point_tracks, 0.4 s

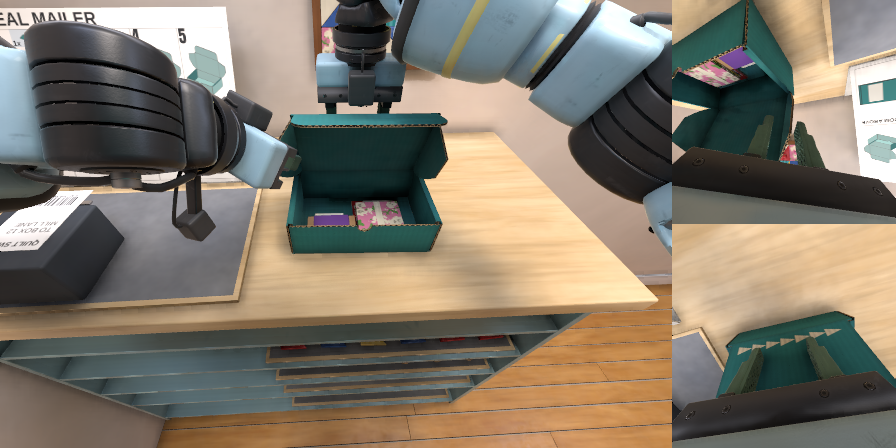R 31 -128 420, 0 70 72, 100 -2 1, 60. L -76 -94 360, 28 -12 95, -84 -51 18, 30. Base. Head -3 46. Camera 1180, 0 -70 -72
0: (359.1, 56.9, 0.334)
1: (329.4, 143.5, 0.420)
2: (379.6, 142.9, 0.420)
10: (217.6, 138.1, 0.246)
11: (265.1, 145.8, 0.365)
12: (294.5, 162.7, 0.356)
base: (0.000, 0.000, 0.000)
head: (-0.051, 0.800)

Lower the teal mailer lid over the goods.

0: (359.2, 56.9, 0.334)
1: (329.5, 143.6, 0.420)
2: (379.6, 142.9, 0.421)
10: (213.8, 136.5, 0.246)
11: (271.1, 149.6, 0.362)
12: (283.0, 156.4, 0.359)
